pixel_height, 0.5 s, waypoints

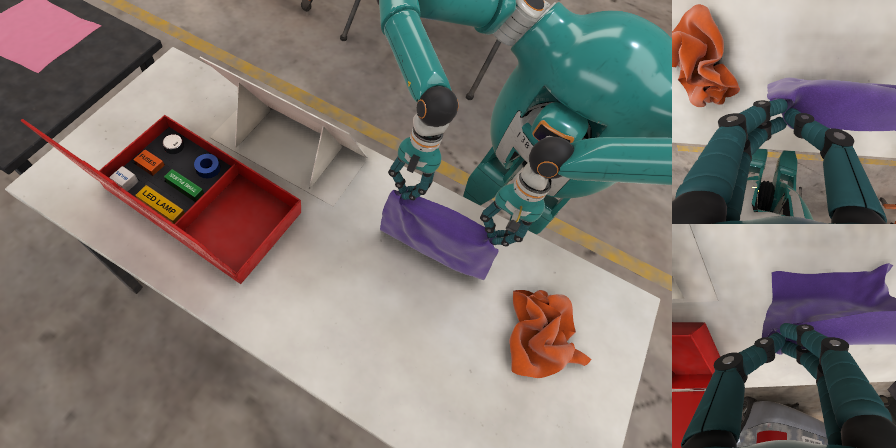R 206 833 532, -6 99 -14, 87 -2 -50, 0, tips 0 -7 145, 12 3 146, -12 4 146. L 393 832 426, -6 99 -14, -87 2 50, 0, tips 0 9 146, 12 -4 146, -12 -4 147. Base. Camera 1041, 5 88 47, 100 -6 0

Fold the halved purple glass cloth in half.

R385225167491501506500t500527483i500479488m500477487 L475271167491500505500t500469480i500522488m500523486 B500500500
